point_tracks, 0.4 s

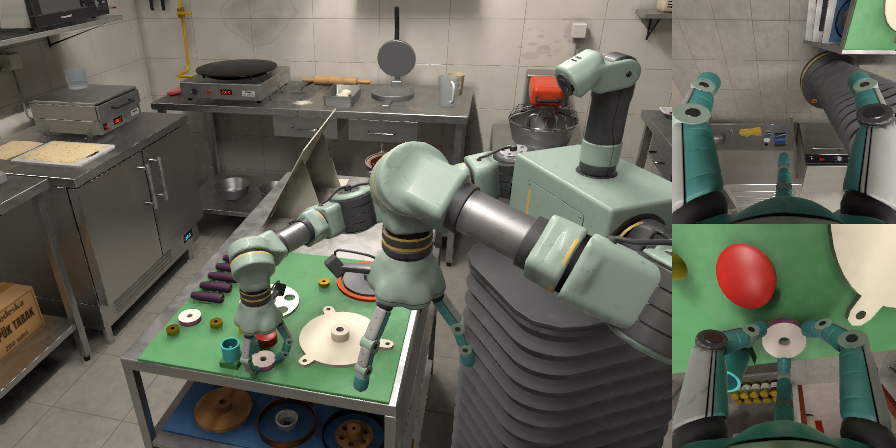R -150 276 1119, 3 88 47, 59 36 -72, 43, tips 0 -29 146, 26 15 146, -26 15 146. L 88 162 714, 3 89 46, -27 -44 86, 142, tips 0 82 147, 71 -41 147, -71 -41 147. Base. Camera 779, -3 -89 -46
0: (256.7, 310.0, 1.064)
1: (254.7, 349.1, 1.142)
2: (270.0, 365.7, 1.096)
3: (0.000, -0.029, 0.146)
4: (0.026, 0.015, 0.146)
5: (-0.026, 0.015, 0.146)
10: (405.1, 268.9, 0.658)
11: (381.2, 310.7, 0.784)
12: (428.1, 389.7, 0.645)
13: (0.000, 0.082, 0.147)
14: (0.071, -0.041, 0.147)
15: (-0.071, -0.041, 0.147)
base: (0.000, 0.000, 0.000)

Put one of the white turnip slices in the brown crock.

0: (255.1, 298.2, 1.053)
1: (255.1, 340.3, 1.127)
2: (266.8, 352.8, 1.092)
3: (0.000, -0.011, 0.138)
4: (0.002, 0.002, 0.134)
5: (-0.002, 0.001, 0.134)
10: (405.1, 268.7, 0.659)
11: (381.2, 310.5, 0.784)
12: (428.1, 389.4, 0.645)
